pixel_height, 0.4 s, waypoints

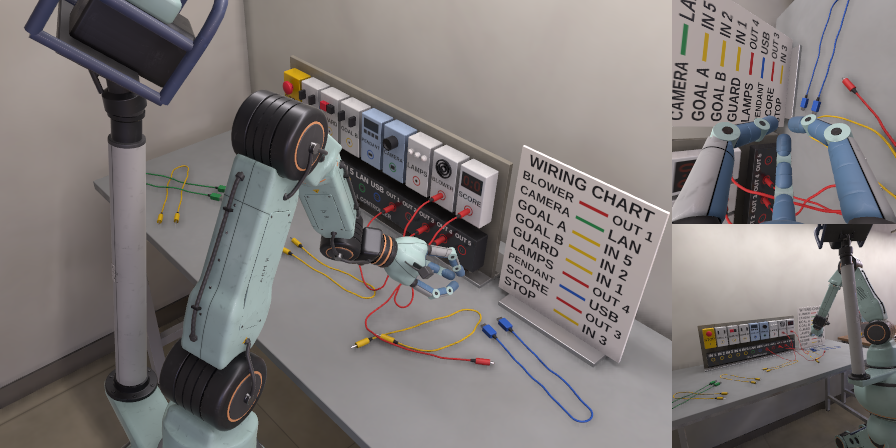R 219 875 1027, 85 51 13, -51 86 3, 14, tips 0 -16 146, 12 7 145, -13 7 145. Base. Camera 1044, 0 59 81, 100 1 0

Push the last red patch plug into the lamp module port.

R469347038491531515502t500500501i502501502m498501502
